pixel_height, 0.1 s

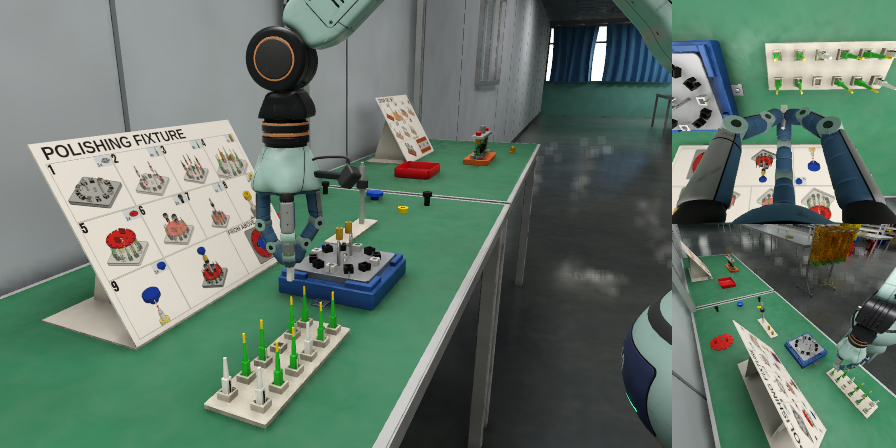R -64 231 629, 0 100 0, -83 0 -56, 2, tips 0 -10 146, 8 4 146, -7 4 147. Base. Camera 347, 0 29 96, 100 0 0

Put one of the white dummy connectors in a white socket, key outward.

R297235126500500500499t500502499i495498497m505497497
